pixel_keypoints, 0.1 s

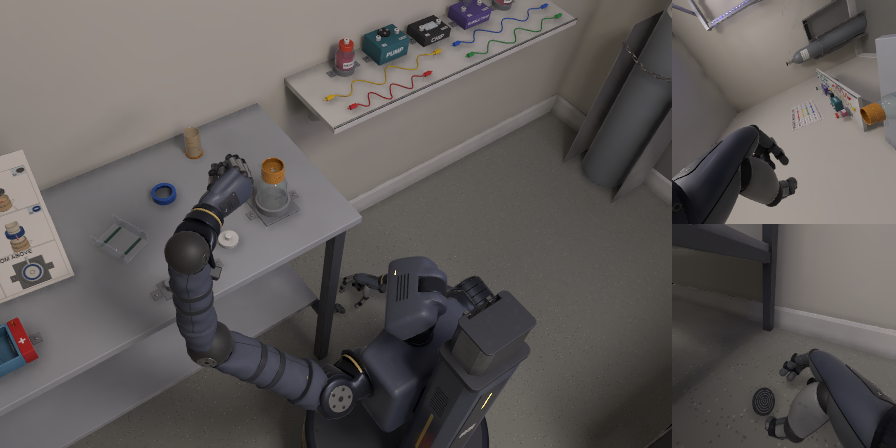R 51 263 2340, -55 71 45, -66 -69 29, 60, tips 15 10 124, 23 84 125, 6 84 125, -10 40 66, -21 39 60. L -210 -110 1236, -32 -67 67, -93 36 -8, 9, tips 15 -29 125, 15 -64 125, 7 -43 74, -10 -40 66, -21 -39 60. Base. Camera 2063, 8 -62 -78

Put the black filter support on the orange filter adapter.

R532576505517619501507598504t500501500i500501500m500500500r500500500l500500500 L403473500381417500398407500t500500500i500500500m500500500r500500500l500500500 B500500500
